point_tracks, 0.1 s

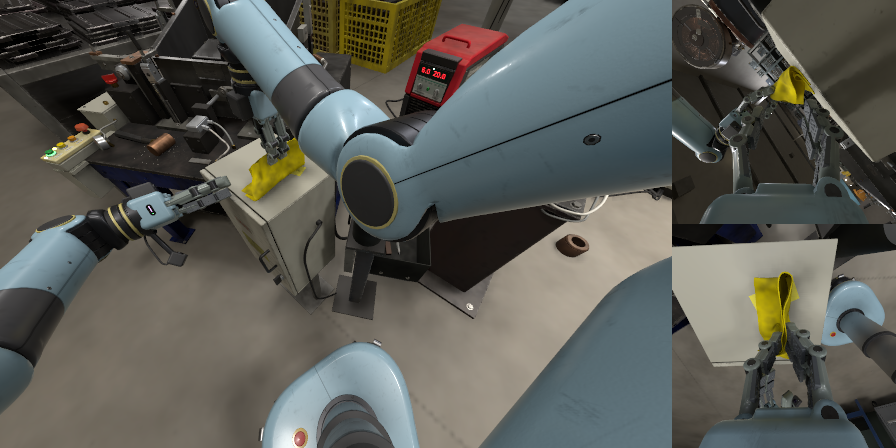R -131 -146 478, 1 58 81, 75 54 -39, 3. L -224 -78 448, 76 -46 45, -49 3 87, 51. Camera 1194, 0 -58 -82
0: (257.4, 96.1, 0.380)
1: (270.2, 152.5, 0.482)
2: (277.1, 157.0, 0.473)
10: (155.0, 210.3, 0.394)
11: (221.7, 187.1, 0.478)
12: (223.7, 180.6, 0.417)

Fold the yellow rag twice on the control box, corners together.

0: (256.0, 92.3, 0.376)
1: (269.5, 150.2, 0.478)
2: (275.6, 154.2, 0.470)
10: (159.2, 208.0, 0.397)
11: (224.4, 186.0, 0.484)
12: (226.5, 177.4, 0.422)
